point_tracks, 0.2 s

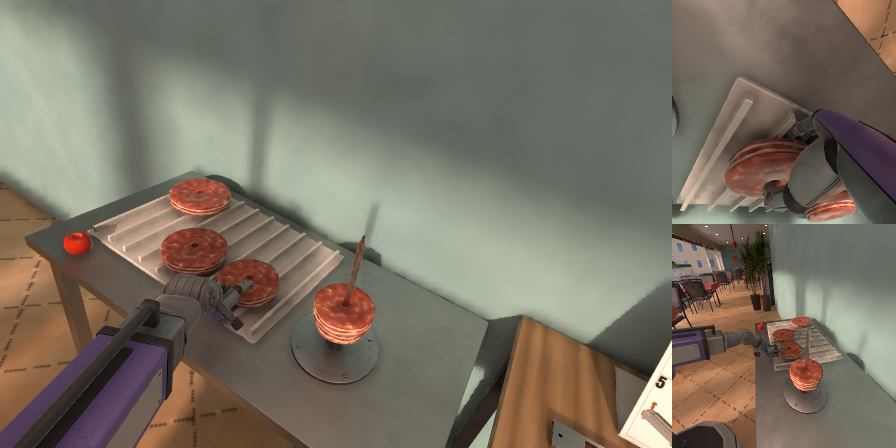R -216 158 901, 45 -24 86, -58 65 49, 57, tips 15 16 122, 23 87 123, 6 88 123, -8 31 78, -18 32 70. Base. Camera 725, 17 -81 -56
0: (201.8, 315.1, 0.798)
1: (248.8, 282.4, 0.882)
2: (233.3, 301.4, 0.919)
3: (0.015, 0.016, 0.122)
4: (0.023, 0.087, 0.123)
5: (0.006, 0.088, 0.123)
6: (-0.008, 0.031, 0.078)
7: (-0.018, 0.032, 0.070)
base: (0.000, 0.000, 0.000)

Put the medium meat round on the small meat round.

0: (200.7, 312.3, 0.798)
1: (245.5, 276.8, 0.881)
2: (234.4, 299.3, 0.918)
4: (0.024, 0.086, 0.123)
5: (0.006, 0.087, 0.123)
6: (-0.009, 0.032, 0.078)
7: (-0.018, 0.033, 0.070)
